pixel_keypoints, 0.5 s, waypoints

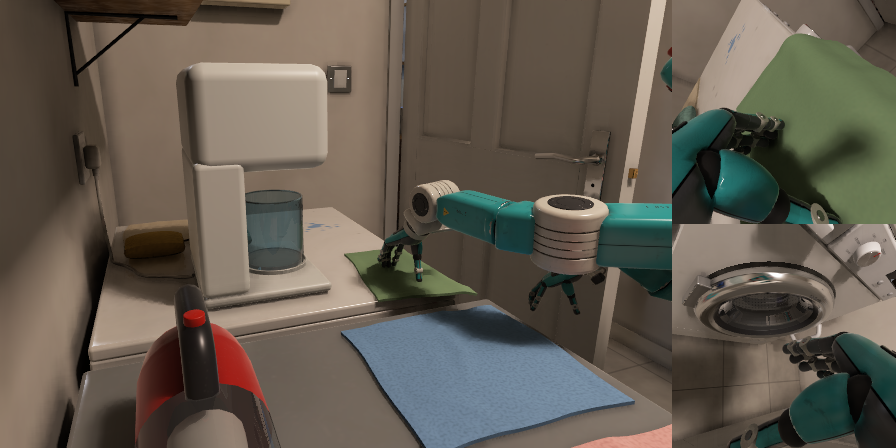R 426 165 942, 7 97 24, -91 -4 42, 63, tips 10 -8 81, 14 69 82, 3 70 83, -8 70 80, -19 69 68. L 121 80 846, -1 96 29, 47 26 -84, 63, tips 10 9 81, 14 -70 82, 2 -71 82, -8 -70 80, -18 -69 67. Camera 1169, 0 -96 -27

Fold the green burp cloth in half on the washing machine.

R719537500 L566471490580582494547559488t499499500i500501500m500501500r500500500l500500500
